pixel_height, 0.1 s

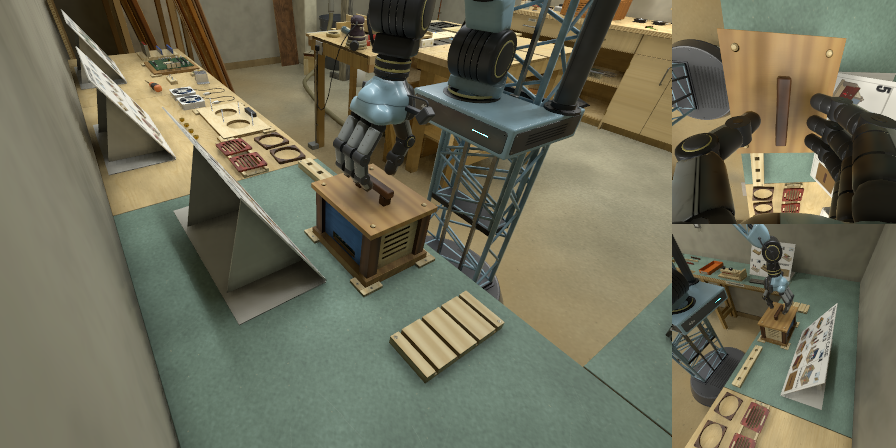R 86 350 626, -6 100 -4, -83 -7 -56, 60, tips 0 -43 176, 30 41 178, 0 40 178, -30 41 178. Base. Camera 554, 2 62 79, 100 -2 0

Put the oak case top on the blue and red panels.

R376152238500500500510t500495500i500504500m500506500r500505500 B500500500
